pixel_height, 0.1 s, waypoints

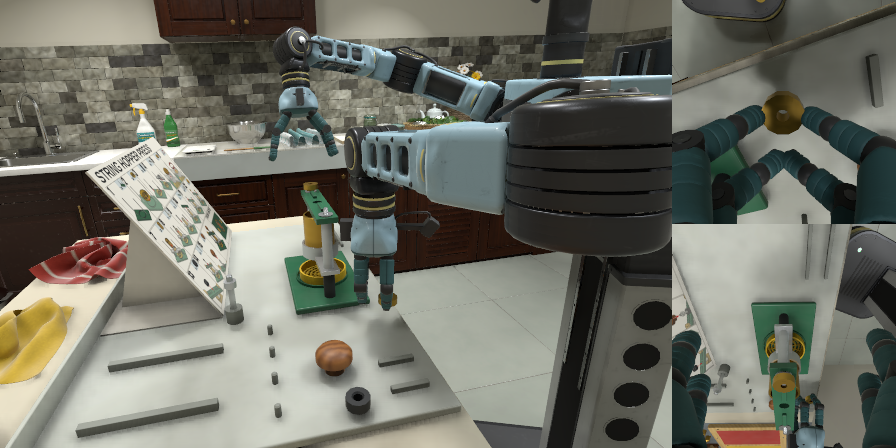R -78 136 853, 5 97 -25, 98 0 21, 112, tips 18 -66 131, 19 66 131, -19 66 131, -19 -66 131. L 46 308 527, 0 100 0, -12 0 -99, 23, tips 18 19 130, 19 -20 131, -19 -5 130, -19 6 129. Base. Camera 377, -1 34 94, 100 4 0

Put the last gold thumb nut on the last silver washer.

R302151240500500500499t500500500i500500500m500500500r500500500 L369255132500501500485t500488496i500520492m500516491r500484492 B500500500
